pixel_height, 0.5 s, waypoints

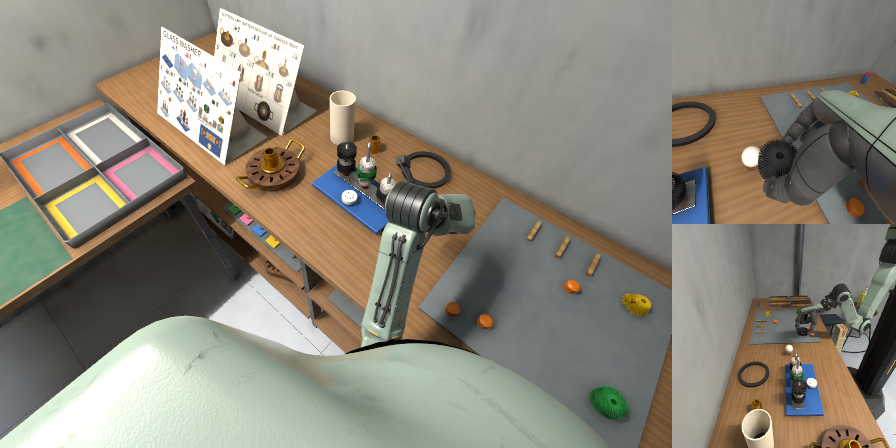R 235 605 435, -4 91 42, 100 0 9, 32, tips 20 21 149, 20 90 150, 8 54 76, -14 52 67. Base. Camera 767, 0 82 57, 100 0 0

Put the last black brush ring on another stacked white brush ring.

R397170179500516500485t501516498i502485498m500499500r500500500 B500500500
